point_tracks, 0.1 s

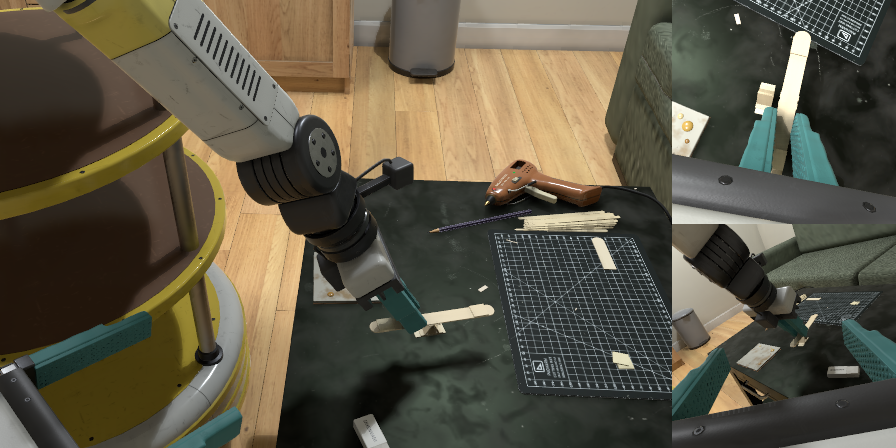R -125 120 524, 69 -31 65, 69 53 -49, 110. L 86 103 771, 49 62 62, 21 60 -77, 17. Camera 618, 0 -79 -61
0: (25.1, 456.0, 0.446)
1: (132.2, 324.7, 0.556)
2: (227.4, 430.9, 0.492)
10: (361.0, 251.0, 0.697)
11: (414.0, 323.4, 0.756)
12: (404.8, 301.0, 0.785)

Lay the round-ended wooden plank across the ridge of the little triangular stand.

0: (25.1, 455.6, 0.446)
1: (132.3, 324.6, 0.556)
2: (227.4, 430.7, 0.492)
10: (361.3, 249.3, 0.700)
11: (413.5, 320.0, 0.762)
12: (405.5, 300.8, 0.786)
